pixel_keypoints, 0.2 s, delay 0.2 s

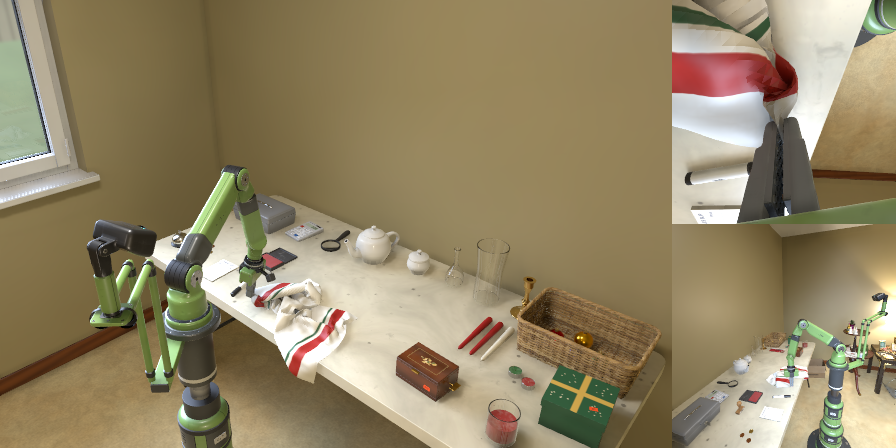R -303 256 1963, -17 85 50, -34 42 -84, 3. Camera 1153, 0 -89 -45

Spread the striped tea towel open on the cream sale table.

R416574503414609508409619498
